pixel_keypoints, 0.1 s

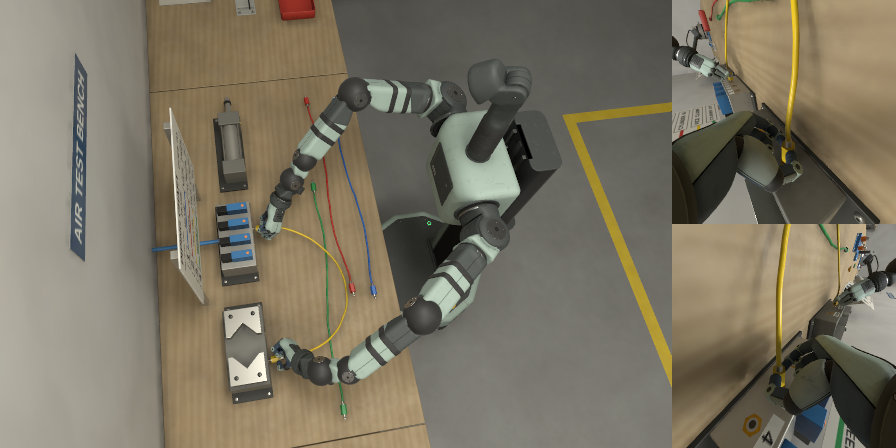R -230 15 1597, -73 26 63, 16 96 -22, 4, tips 18 27 91, 16 49 91, 5 37 53, -8 36 47. L -167 372 1449, -69 49 53, 17 83 -54, 4, tips 17 -27 90, 16 -50 91, 5 -38 53, -8 -36 47. Base. Camera 1522, 6 -40 -92

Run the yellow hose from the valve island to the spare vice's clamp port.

R450490500423501500423508501t501521486i504482487m500500500r500500500 L467675500439704501438695498t501480488i503518487m500500500r500501500 B500500500
